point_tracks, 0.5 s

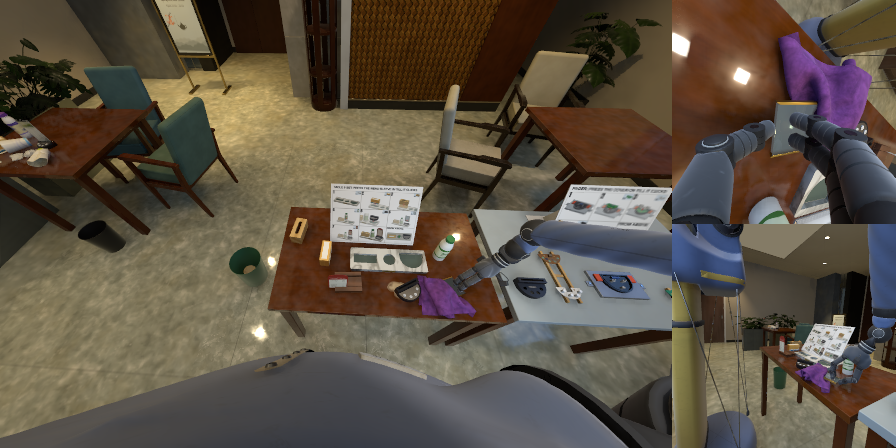R 549 267 979, -46 67 59, -81 -5 -58, 18, tips 0 -23 179, 15 16 178, -15 17 178. Base. Camera 1743, -1 -60 -80
0: (483.9, 269.0, 0.909)
1: (462.7, 283.6, 0.990)
2: (458.5, 284.5, 0.968)
3: (0.000, -0.023, 0.179)
4: (0.015, 0.016, 0.178)
5: (-0.015, 0.017, 0.178)
base: (0.000, 0.000, 0.000)

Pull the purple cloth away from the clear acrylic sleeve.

0: (483.9, 269.1, 0.909)
1: (462.4, 283.7, 0.989)
2: (458.7, 284.5, 0.970)
3: (0.000, -0.019, 0.177)
4: (0.015, 0.017, 0.178)
